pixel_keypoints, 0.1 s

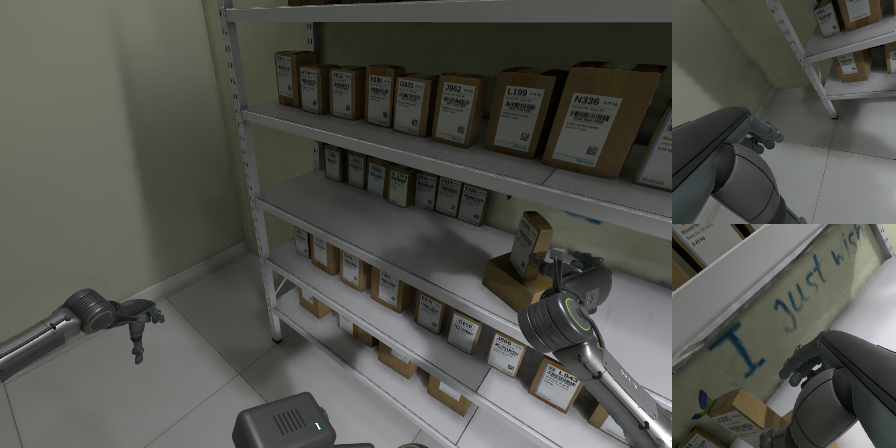R 459 73 721, 7 -29 95, 100 2 -7, 67, tips 18 14 148, 25 98 149, 5 98 149, -15 99 145, -33 100 130. L -518 314 964, 2 85 52, 4 52 -85, 114, tips 18 13 147, 25 -124 148, 5 -124 149, -15 -125 145, -33 -123 122. Camera 1515, -2 -85 -52

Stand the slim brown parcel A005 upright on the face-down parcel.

R763605464701562471748564470t500500500i500500500m500500500r500500500l500501500 L300620500303698500323640500
